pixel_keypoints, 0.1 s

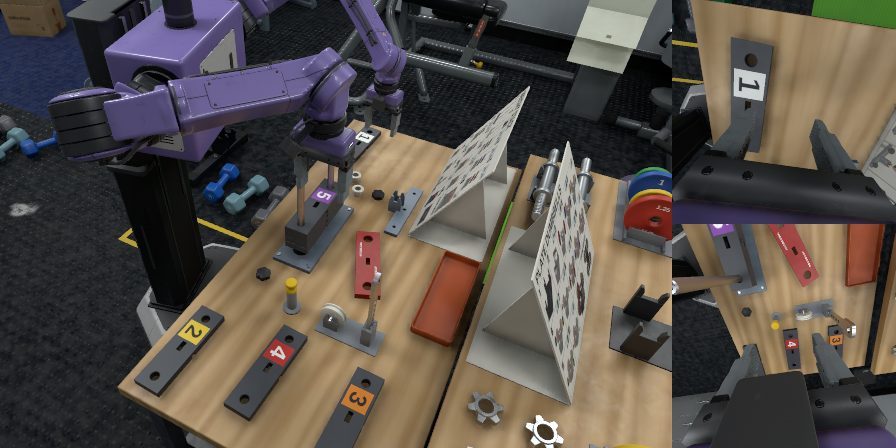R -24 -67 897, -4 72 69, 90 34 -29, 72. L 132 -285 1466, -4 72 69, 87 37 -33, 72. Base. Camera 1631, 5 -72 -69

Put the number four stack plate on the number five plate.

R474417506452483506496509505 L548299500558362500530348500 B500500500
